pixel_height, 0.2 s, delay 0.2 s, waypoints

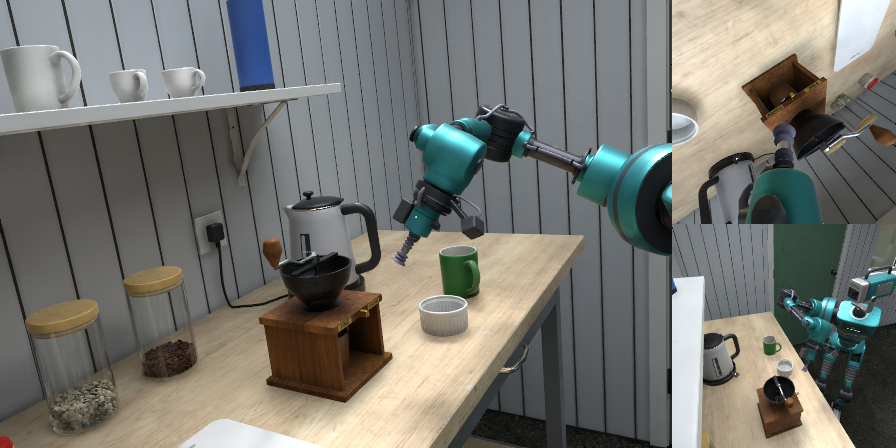R 64 257 838, -58 82 -2, -55 -41 -73, 40. Camera 439, -3 22 98, 99 13 0

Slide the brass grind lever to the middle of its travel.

R400257189501501499500
